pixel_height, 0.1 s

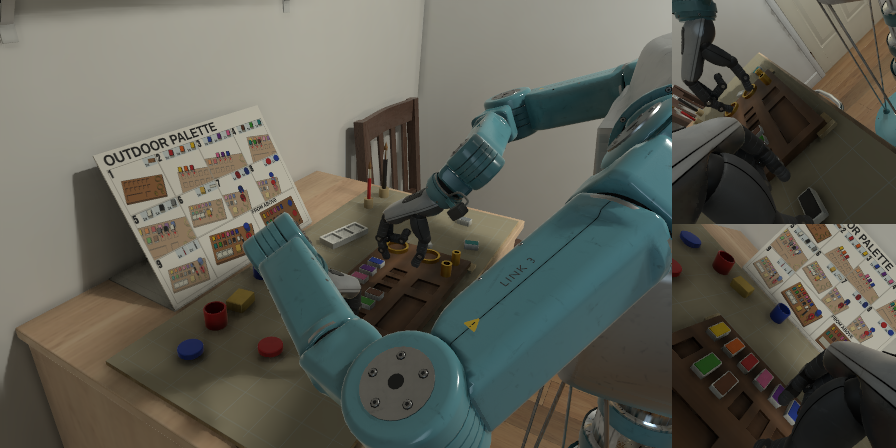R 119 469 794, -1 100 1, -89 -1 45, 25, tips 15 20 124, 15 75 125, 6 44 72. L 5 497 605, 0 100 0, -56 0 -83, 24, tips 15 -20 124, 15 -74 125, 6 -44 74. Base. Camera 554, 0 45 89, 100 0 0

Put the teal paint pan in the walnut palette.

R418245087500494499501t500500500i500500500m500500501 L337336057500500500501t500500500i500501500m500500500
